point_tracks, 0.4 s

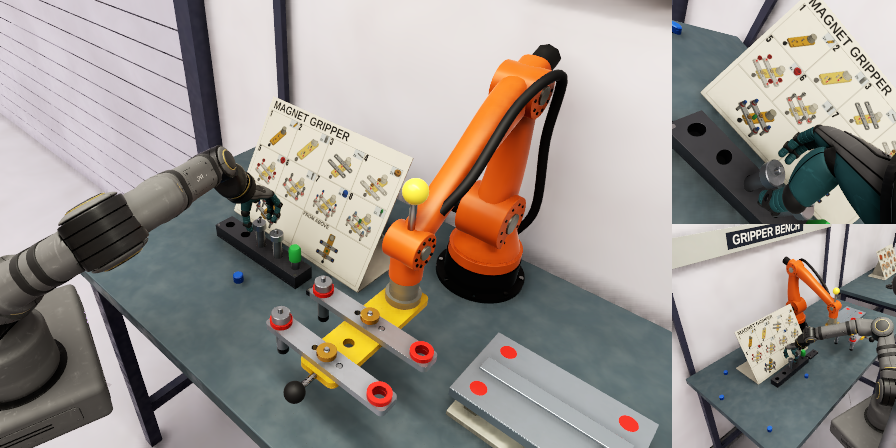R -164 -5 1153, -2 80 59, 68 -43 60, 46, tips 13 10 104, 18 69 105, 4 69 105. Base. Camera 782, 1 -80 -60
0: (255.7, 173.3, 1.082)
1: (247.7, 227.5, 1.133)
2: (271.0, 214.5, 1.173)
3: (0.013, 0.010, 0.104)
4: (0.018, 0.069, 0.105)
5: (0.004, 0.069, 0.105)
base: (0.000, 0.000, 0.000)

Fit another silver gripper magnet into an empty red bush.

0: (255.9, 176.9, 1.087)
1: (248.0, 230.6, 1.139)
2: (271.0, 217.7, 1.178)
4: (0.017, 0.068, 0.105)
5: (0.003, 0.068, 0.105)
